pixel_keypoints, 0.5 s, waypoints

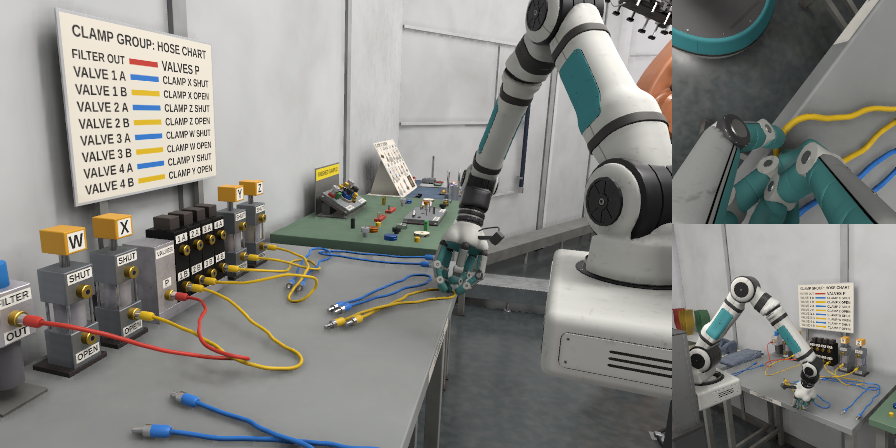R 260 143 1123, -27 95 -15, -86 -17 48, 15, tips 0 -12 144, -20 7 93, 15 16 147, -3 11 144, 12 4 124. Base. Camera 393, 1 -98 -22

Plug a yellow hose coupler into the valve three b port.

R627503494624583492605577495t500499500i500500501m500505499r493502502l500500500 B500500500
